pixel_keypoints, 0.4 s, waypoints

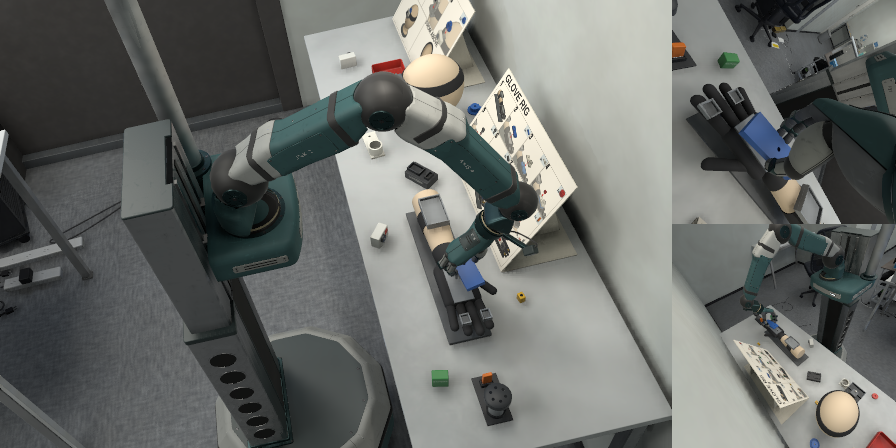R 281 87 1463, 14 36 92, -92 40 -1, 36, tips 15 20 124, 23 71 125, 6 71 126. Base. Camera 1383, -13 -62 -78

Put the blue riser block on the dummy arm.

R623525516627557512609563512t502522495i499489497m500489497 B500500500
